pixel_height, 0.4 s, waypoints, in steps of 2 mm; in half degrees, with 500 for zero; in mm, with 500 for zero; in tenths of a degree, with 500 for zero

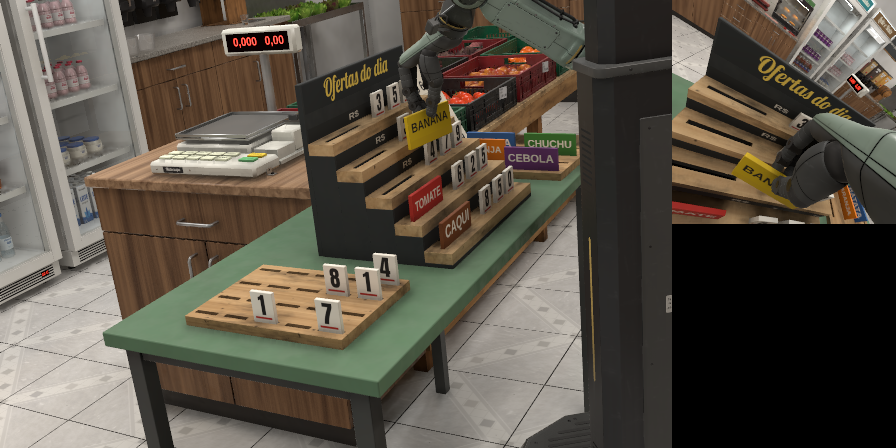R 133 356 1695, 1 100 0, -66 0 75, 3, tips 19 44 149, 30 65 151, 8 67 149, -13 52 67. Base. Camera 1391, -4 32 95, 99 13 0

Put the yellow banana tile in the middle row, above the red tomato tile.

R405127506500479501497t502517495i499491497m500494497r500500500 B500500500
